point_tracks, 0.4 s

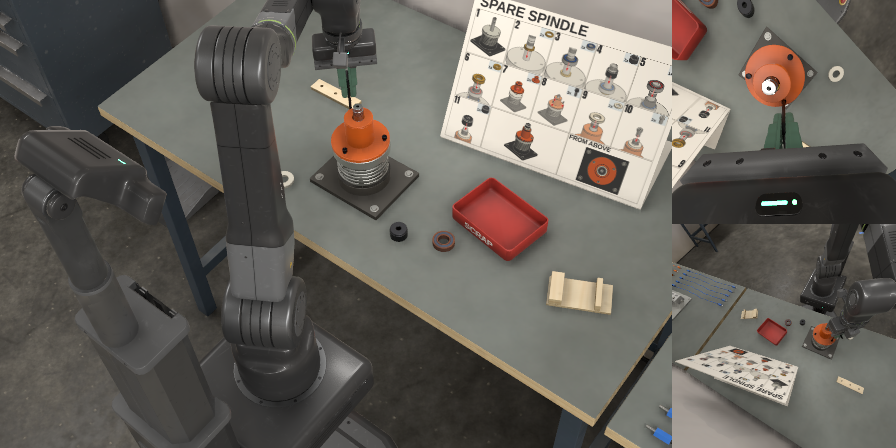R 24 -250 1662, 9 63 77, -99 9 4, 4. Base. Camera 1349, -9 -62 -78
0: (342.4, 37.4, 1.569)
1: (354.2, 87.7, 1.662)
2: (341.2, 89.0, 1.663)
base: (0.000, 0.000, 0.000)

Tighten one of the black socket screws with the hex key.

0: (339.7, 38.3, 1.567)
1: (348.5, 85.5, 1.665)
2: (342.7, 92.3, 1.655)
